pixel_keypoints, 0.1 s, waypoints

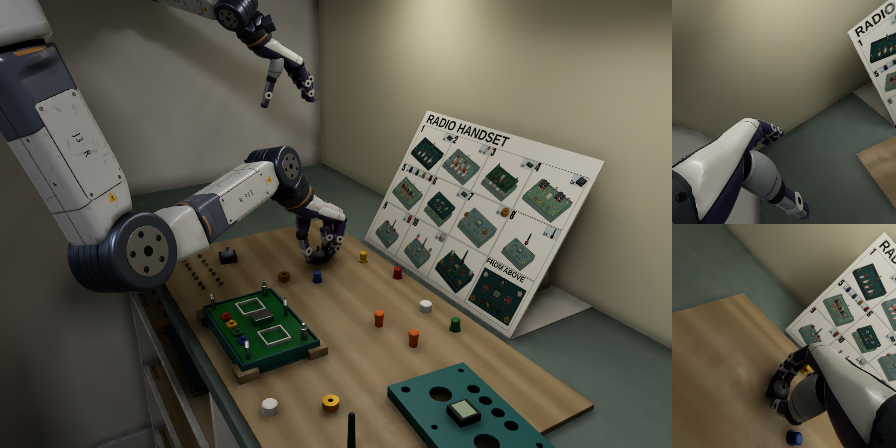R -33 55 1081, 1 92 40, 75 -27 60, 27, tips 15 24 124, 24 65 126, 6 66 125, -10 40 61, -21 39 55. L -107 -279 1263, 0 92 40, -82 23 -52, 96, tips 15 12 123, 21 -106 124, 4 -106 125, -13 -106 122, -28 -104 102. Base. Camera 509, 0 -92 -39

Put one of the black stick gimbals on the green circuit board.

R474426411468525418483518412t502515496i499491498m500493498r500501496l500501498 L450230500429318500473309500t500500500i500500500r500499500 B500500500
